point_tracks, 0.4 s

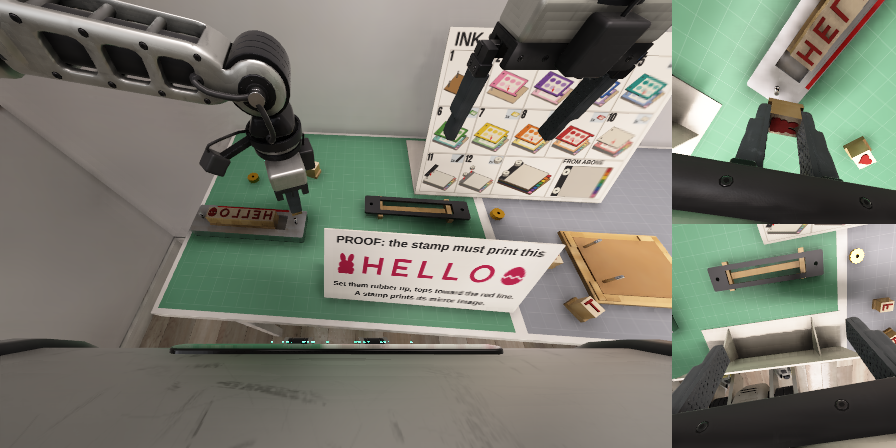R 202 -118 272, 0 52 86, 100 0 0, 110. L -78 -45 410, 0 52 86, -32 -81 49, 25. Base. Head 0 59. Camera 417, 0 -52 -86
0: (602.4, -13.9, 0.170)
1: (447.9, 126.3, 0.272)
2: (554.8, 126.5, 0.272)
10: (277.8, 145.1, 0.308)
11: (289.4, 189.2, 0.421)
12: (295.1, 207.9, 0.399)
base: (0.000, 0.000, 0.000)
head: (0.001, 1.029)

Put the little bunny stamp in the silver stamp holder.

0: (602.4, -13.7, 0.170)
1: (448.0, 126.4, 0.273)
2: (554.9, 126.5, 0.273)
10: (267.9, 148.3, 0.306)
11: (285.4, 192.1, 0.420)
12: (284.0, 210.1, 0.399)
